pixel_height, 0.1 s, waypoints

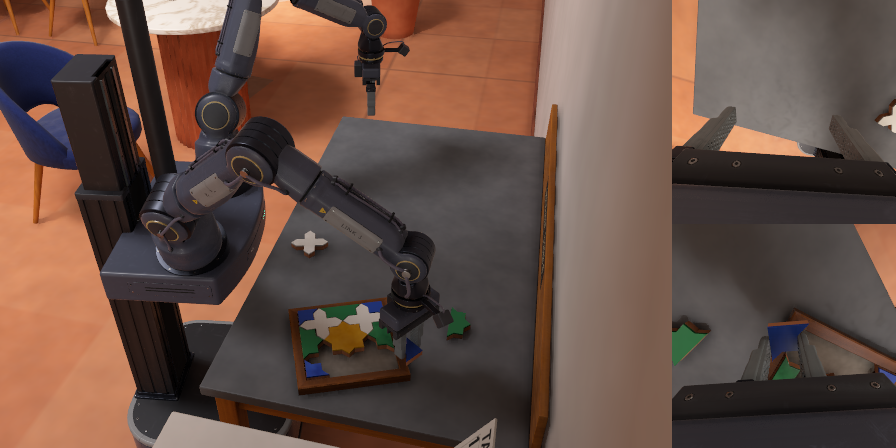R 109 981 887, 0 100 0, -77 0 -64, 30. L 72 881 1696, 1 100 1, -4 1 -100, 110. Base. Camera 1044, -2 61 79, 100 3 0

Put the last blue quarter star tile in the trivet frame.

R400344063500518500489 L370099164500500500499 B500500501
